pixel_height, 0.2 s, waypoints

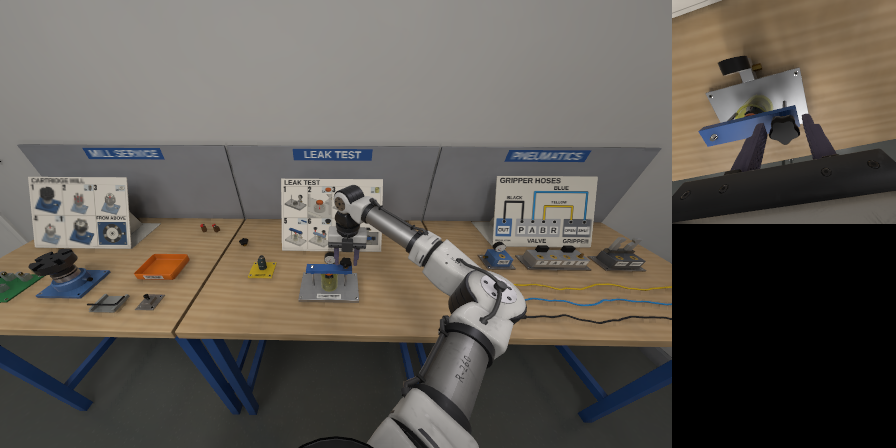R 33 505 525, -1 100 1, 100 1 -4, 48. Base. Head 0 34. Camera 626, 0 57 82, 100 0 0

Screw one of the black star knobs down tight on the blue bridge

R345260120500469500482 B500500500
